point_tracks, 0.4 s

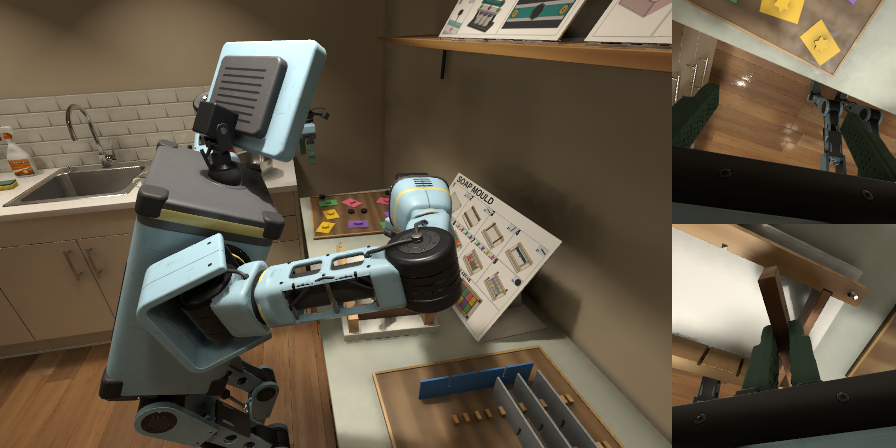R 175 103 861, 4 87 49, 66 34 -67, 11. L -104 -247 1242, 4 87 49, 33 45 -83, 110. Base. Camera 674, -4 -87 -49
0: (408.0, 222.2, 0.803)
1: (400.0, 261.5, 0.872)
2: (409.8, 266.7, 0.851)
10: (303.4, 121.2, 1.183)
11: (311.2, 160.3, 1.189)
12: (301.9, 149.8, 1.296)
base: (0.000, 0.000, 0.000)

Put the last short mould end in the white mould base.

0: (392.2, 201.3, 0.903)
1: (388.7, 238.0, 0.971)
2: (392.1, 241.5, 0.955)
10: (303.3, 121.1, 1.183)
11: (311.1, 160.2, 1.189)
12: (301.8, 149.8, 1.296)
